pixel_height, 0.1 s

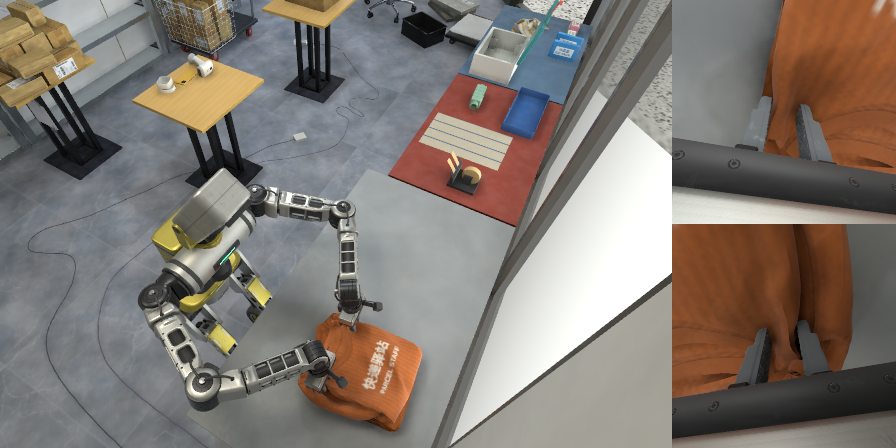R -22 1308 382, 13 99 -6, -41 0 -91, 29. L 74 1311 575, 12 99 -7, -41 -1 -91, 27. Base. Camera 1391, 1 80 60, 100 -1 0

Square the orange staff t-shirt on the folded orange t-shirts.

R324381082500500500497 L354322077501500500499 B500500500
